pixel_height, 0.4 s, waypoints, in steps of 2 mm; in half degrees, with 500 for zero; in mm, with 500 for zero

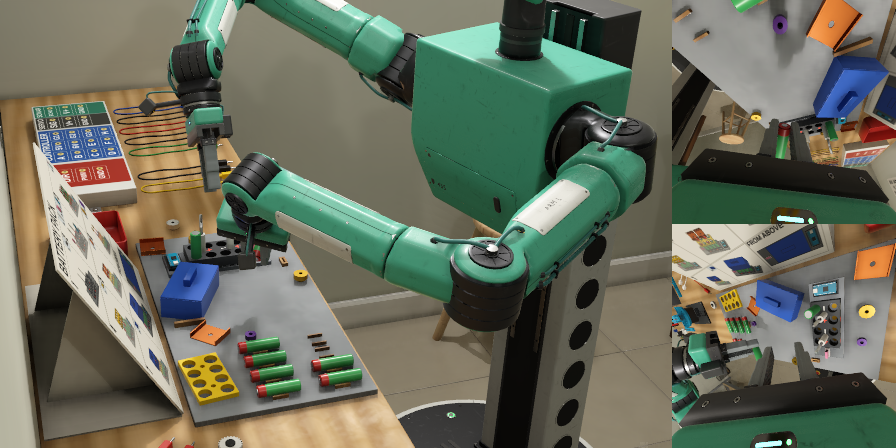R -188 741 1551, 16 85 -50, -26 52 81, 31. L -103 807 1426, -2 85 52, -97 -14 20, 17. Camera 1767, 1 46 89, 100 -3 0

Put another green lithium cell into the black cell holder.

R217178517483500495503 L244239485516473493483
